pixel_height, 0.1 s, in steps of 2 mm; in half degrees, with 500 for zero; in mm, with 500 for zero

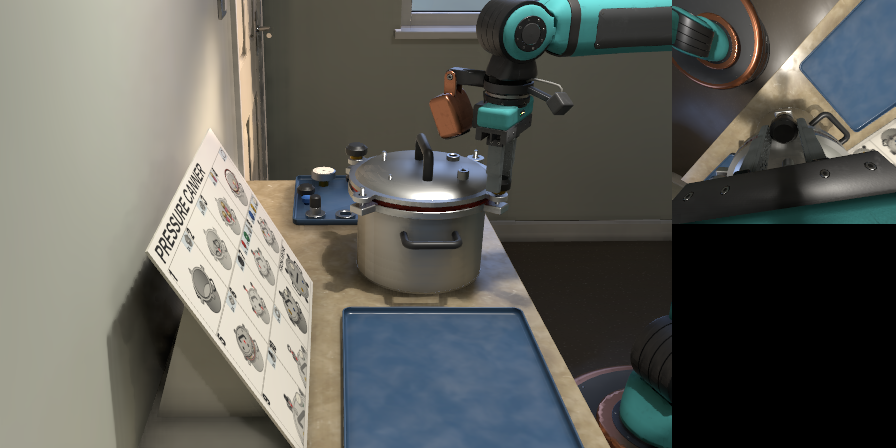R 248 390 1056, 0 100 0, -52 0 -85, 36. Camera 1439, 0 40 92, 100 0 0

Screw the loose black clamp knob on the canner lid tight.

R498179524500580500465
